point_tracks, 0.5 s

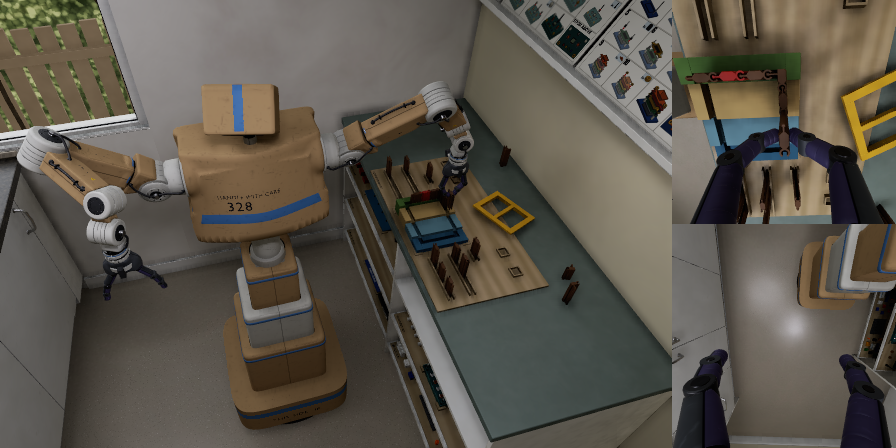R -543 179 1381, 1 69 73, 96 -20 18, 126, tips 0 -74 146, 0 74 147. L 411 -111 1823, 1 69 72, 97 -19 17, 6, tips 0 12 145, 0 -11 146. Base. Camera 1390, -1 -69 -72
0: (120.8, 261.0, 1.294)
1: (106.4, 295.0, 1.368)
2: (162.2, 283.2, 1.394)
3: (0.000, -0.074, 0.146)
4: (0.000, 0.074, 0.147)
10: (455.2, 166.0, 1.736)
11: (453.3, 191.4, 1.825)
12: (446.6, 192.7, 1.820)
13: (0.000, 0.012, 0.145)
14: (0.000, -0.011, 0.146)
base: (0.000, 0.000, 0.000)

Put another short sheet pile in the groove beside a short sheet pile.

10: (454.6, 168.9, 1.746)
11: (451.9, 194.2, 1.834)
12: (446.8, 195.2, 1.830)
13: (0.000, -0.007, 0.135)
14: (0.000, 0.017, 0.130)
